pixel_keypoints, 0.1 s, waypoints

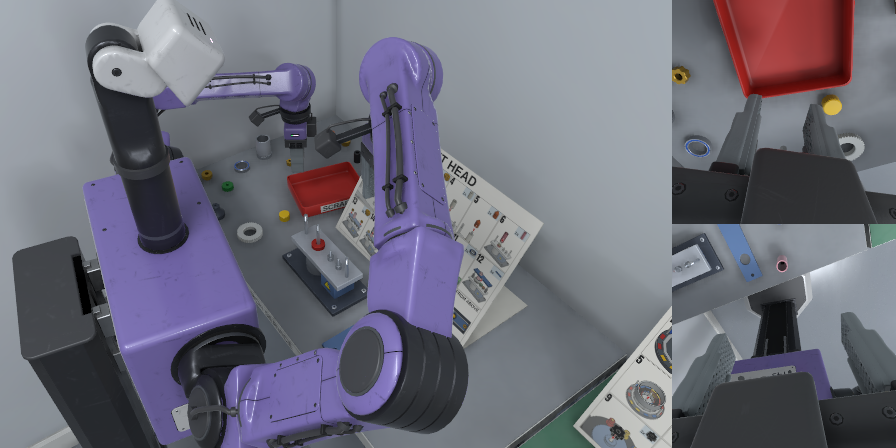R 74 -17 835, 0 72 70, 41 64 -65, 94. L -90 -149 1443, 0 72 69, 1 69 -72, 39. Base. Camera 1014, 0 -72 -70

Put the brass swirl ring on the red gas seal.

R558374500 L453330562455401560456379558 B500500500
